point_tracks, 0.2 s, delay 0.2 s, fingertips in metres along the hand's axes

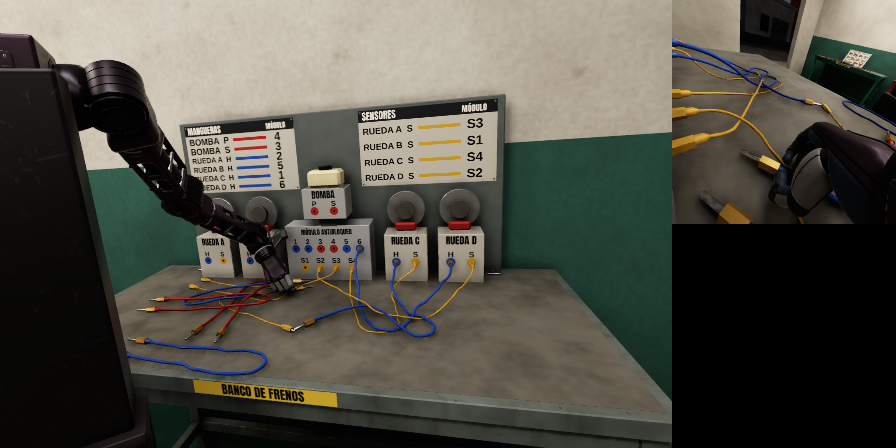R -120 189 1086, 48 82 31, 28 19 -94, 3, tips 15 28 90, 15 51 91, 5 36 61, -8 34 55, -18 33 50. Base. Camera 423, -7 -97 -22
0: (270.4, 256.0, 1.048)
1: (292.2, 287.7, 1.096)
2: (293.6, 290.6, 1.075)
3 thumb: (0.015, 0.028, 0.090)
4 index: (0.015, 0.051, 0.091)
5 middle: (0.005, 0.036, 0.061)
6 ring: (-0.008, 0.034, 0.055)
7 little: (-0.018, 0.033, 0.050)
base: (0.000, 0.000, 0.000)

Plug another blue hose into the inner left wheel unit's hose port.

0: (270.3, 256.0, 1.048)
1: (292.1, 287.5, 1.098)
2: (293.7, 290.8, 1.073)
3 thumb: (0.014, 0.025, 0.091)
4 index: (0.014, 0.054, 0.092)
5 middle: (0.005, 0.036, 0.062)
